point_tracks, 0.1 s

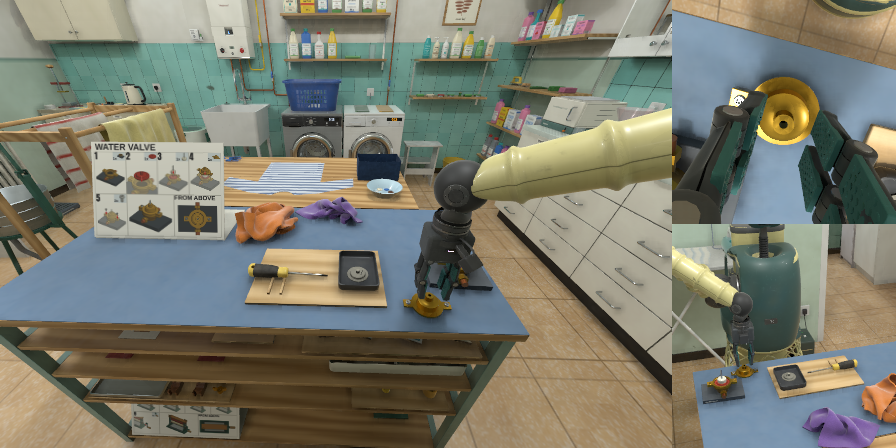R 208 132 537, 0 84 54, -100 -4 7, 38. Camera 475, 0 -84 -55
0: (444.7, 239.6, 0.472)
1: (445.2, 285.0, 0.535)
2: (417.8, 283.5, 0.539)

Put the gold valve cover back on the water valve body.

0: (442.8, 246.8, 0.481)
1: (443.5, 290.5, 0.544)
2: (416.6, 289.0, 0.548)
